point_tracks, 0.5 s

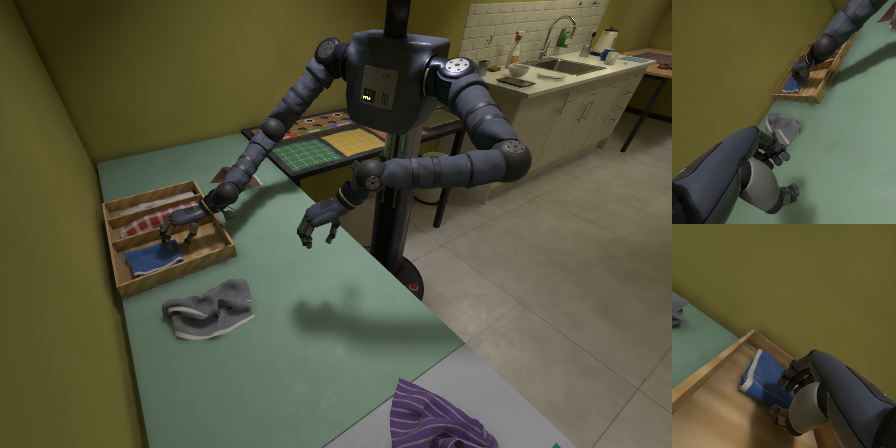R -501 63 1030, -43 85 31, -72 -12 -68, 27, tips 15 26 124, 21 67 125, 4 68 125, -12 68 121, -27 70 109. L -44 38 850, -9 81 58, 99 4 10, 34, tips 15 -22 124, 21 -71 125, 4 -71 125, -13 -72 122, -28 -73 109. Base. Camera 732, 2 -79 -61
0: (186.7, 210.2, 0.993)
1: (183.2, 243.6, 1.046)
2: (167.6, 242.4, 1.014)
3: (0.015, 0.026, 0.124)
4: (0.021, 0.067, 0.125)
5: (0.004, 0.068, 0.125)
6: (-0.012, 0.068, 0.121)
7: (-0.027, 0.070, 0.109)
10: (321.2, 197.9, 0.780)
11: (328.5, 238.0, 0.852)
12: (307.8, 237.2, 0.847)
13: (0.015, -0.022, 0.124)
14: (0.021, -0.071, 0.125)
15: (0.004, -0.071, 0.125)
16: (-0.013, -0.072, 0.122)
17: (-0.028, -0.073, 0.109)
base: (0.000, 0.000, 0.000)

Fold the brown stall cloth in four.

0: (186.8, 200.8, 0.977)
1: (187.2, 234.8, 1.037)
2: (171.2, 234.6, 1.007)
4: (0.021, 0.067, 0.126)
7: (-0.028, 0.070, 0.110)
10: (321.3, 197.9, 0.780)
11: (328.5, 238.0, 0.852)
12: (307.9, 237.2, 0.847)
13: (0.015, -0.023, 0.124)
